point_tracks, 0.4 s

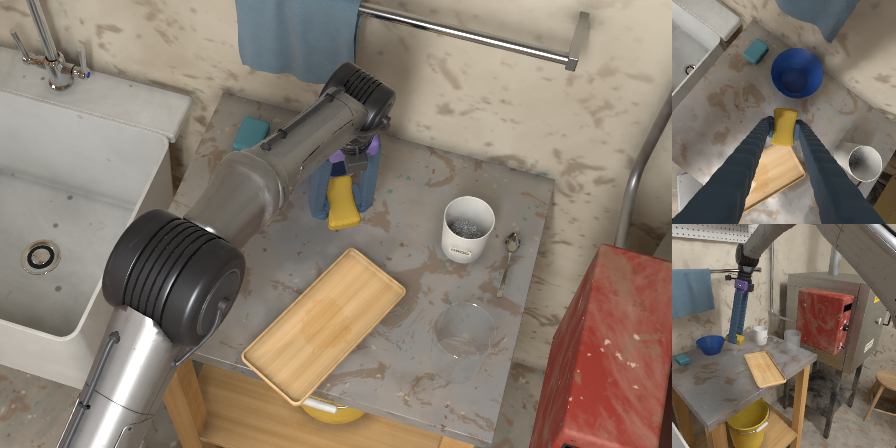R 8 -42 1759, -5 31 95, 98 -19 11, 47. Camera 1634, 1 -50 -87
0: (343.6, 175.5, 1.645)
1: (321.4, 203.1, 1.755)
2: (358.0, 196.2, 1.763)

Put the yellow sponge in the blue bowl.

0: (331.7, 151.5, 1.667)
1: (314.5, 170.1, 1.784)
2: (350.8, 170.5, 1.783)
